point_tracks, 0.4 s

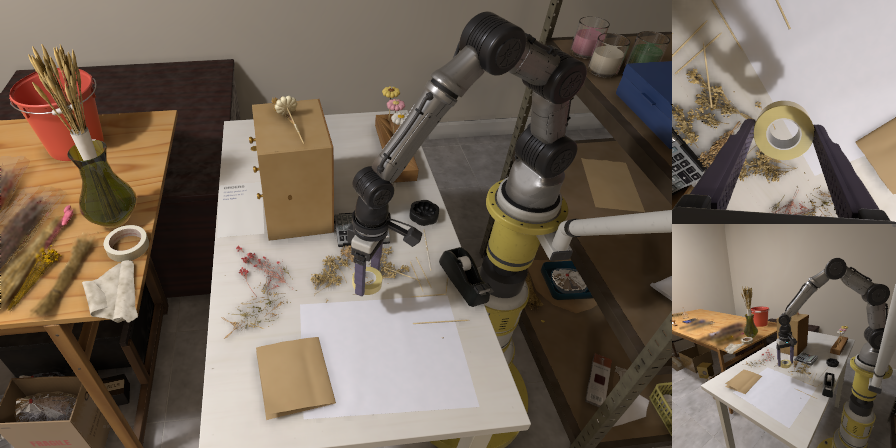R 64 109 1047, 0 72 70, -48 61 -63, 59. Camera 896, 0 -72 -70
0: (369.3, 235.4, 0.963)
1: (375.2, 263.8, 1.071)
2: (357.9, 290.5, 1.022)

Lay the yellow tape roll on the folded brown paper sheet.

0: (334.5, 264.9, 0.914)
1: (341.3, 291.9, 1.023)
2: (327.3, 321.2, 0.972)
